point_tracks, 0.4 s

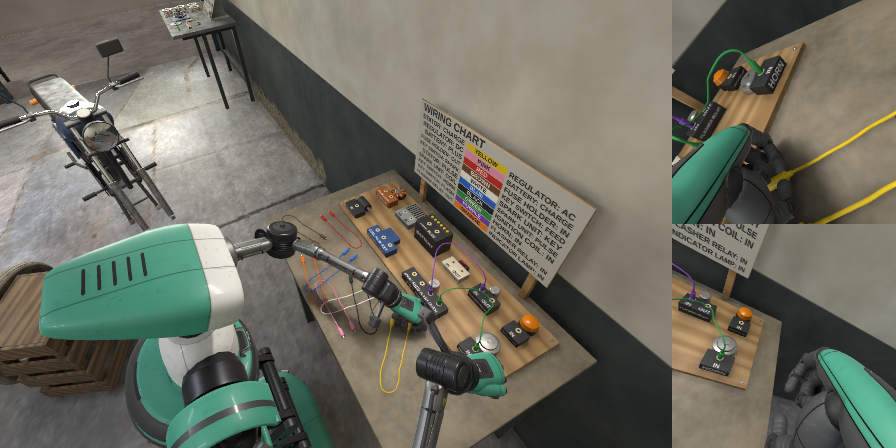R 280 320 721, 7 63 78, 98 -21 8, 14, tips 18 26 106, 18 67 108, 7 44 74, -10 40 66, -21 40 59. L 222 314 1049, 10 66 74, -96 -14 25, 0, tips 18 -37 105, 20 -57 107, 6 -43 66, -9 -40 58, -21 -40 53. Base. Camera 984, -8 -69 -72
0: (485.2, 358.1, 0.627)
1: (461.9, 378.7, 0.719)
2: (477.5, 374.7, 0.722)
3: (0.018, 0.026, 0.106)
4: (0.018, 0.067, 0.108)
5: (0.007, 0.044, 0.074)
6: (-0.010, 0.040, 0.066)
7: (-0.021, 0.040, 0.059)
10: (410.7, 307.6, 0.960)
11: (404.8, 326.1, 1.051)
12: (411.5, 327.5, 1.046)
13: (0.018, -0.037, 0.105)
14: (0.020, -0.057, 0.107)
15: (0.006, -0.043, 0.066)
16: (-0.009, -0.040, 0.058)
17: (-0.021, -0.040, 0.053)
base: (0.000, 0.000, 0.000)

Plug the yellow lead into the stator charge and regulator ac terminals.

0: (485.3, 358.1, 0.627)
1: (463.1, 378.4, 0.719)
2: (476.4, 375.0, 0.722)
3: (0.018, 0.029, 0.106)
4: (0.018, 0.065, 0.107)
10: (410.6, 302.8, 0.941)
11: (405.3, 321.8, 1.033)
12: (412.1, 323.1, 1.028)
13: (0.020, -0.053, 0.096)
14: (0.022, -0.041, 0.097)
15: (0.006, -0.044, 0.062)
16: (-0.010, -0.042, 0.057)
17: (-0.021, -0.041, 0.051)
